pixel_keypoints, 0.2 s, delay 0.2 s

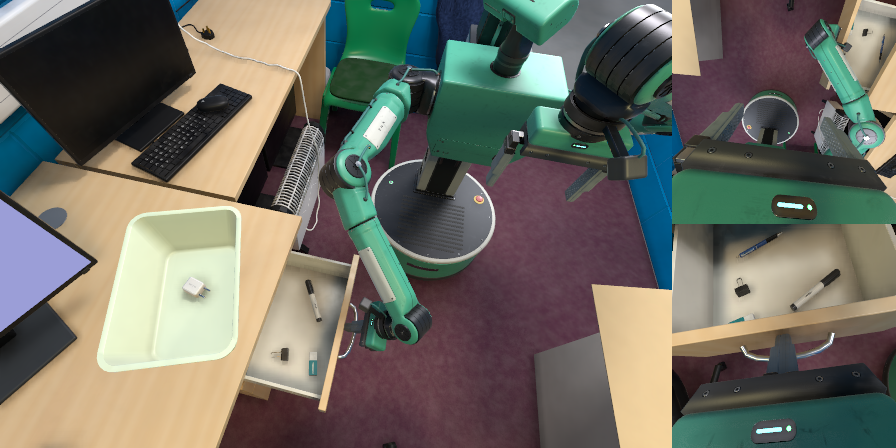R 37 280 894, -64 27 72, 22 -83 51, 0. L 303 -61 511, -2 52 86, -97 -21 10, 110. Camera 1009, 2 -52 -86

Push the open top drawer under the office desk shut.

R515641531478648510480633514 L745350500651427500738452500
